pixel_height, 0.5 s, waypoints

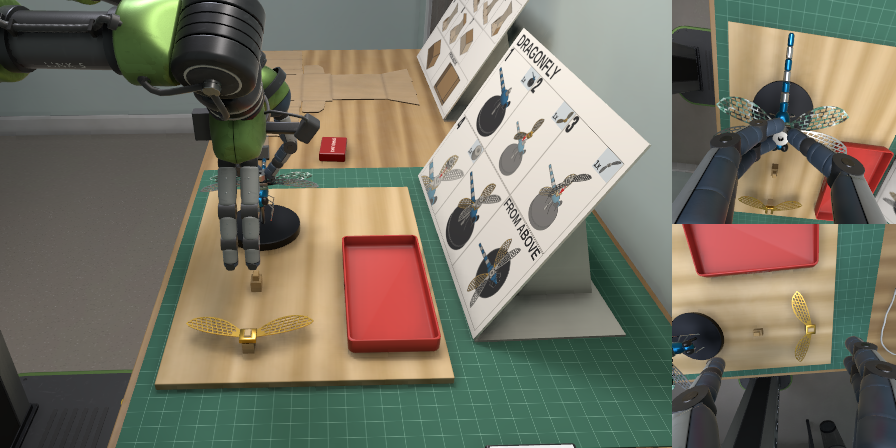R -103 385 606, 0 100 0, 3 0 -100, 126, tips 0 -75 146, 12 74 147, -12 74 147. L -109 429 806, -1 100 0, 100 1 7, 6, tips 0 12 146, 12 -8 146, -12 -14 147. Base. Camera 544, 0 54 84, 100 0 0

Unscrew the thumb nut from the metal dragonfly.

R246217159500500500500 L261169115499470499494t500493497i500499499m500511496 B500500500
